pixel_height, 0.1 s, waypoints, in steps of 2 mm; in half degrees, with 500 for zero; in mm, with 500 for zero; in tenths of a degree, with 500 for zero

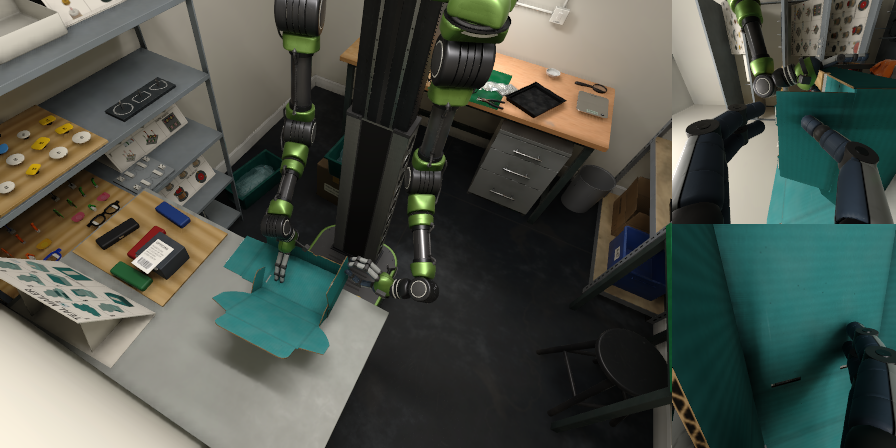R -96 1181 682, 2 95 -30, -43 -26 -87, 126, tips 0 -75 145, 12 74 146, -12 74 147. L 113 1030 591, -89 -10 44, -14 99 -5, 40, tips 0 28 145, 12 -29 146, -12 -29 146. Base. Camera 1979, 5 80 60, 100 -6 0

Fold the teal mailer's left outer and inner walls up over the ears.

R289264395507499496491t500500501i500499500m500472506 L348276453494498493508t500507500i500498500m500498500 B499499500
